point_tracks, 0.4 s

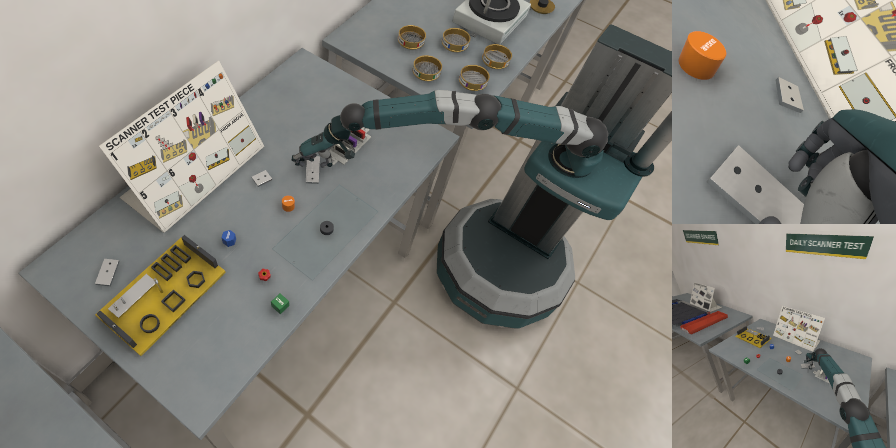R -72 -177 1626, -4 53 84, -100 -2 -4, 30, tips 16 16 107, 16 79 108, 6 44 74. Base. Camera 1301, 5 -53 -85
0: (311.9, 139.9, 1.525)
1: (319.8, 166.0, 1.627)
2: (303.6, 165.6, 1.625)
3: (0.016, 0.016, 0.107)
4: (0.016, 0.079, 0.108)
5: (0.006, 0.044, 0.074)
base: (0.000, 0.000, 0.000)

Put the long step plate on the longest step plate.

0: (312.3, 142.7, 1.535)
1: (320.1, 168.4, 1.637)
2: (304.0, 168.0, 1.635)
4: (0.015, 0.079, 0.108)
5: (0.006, 0.044, 0.073)
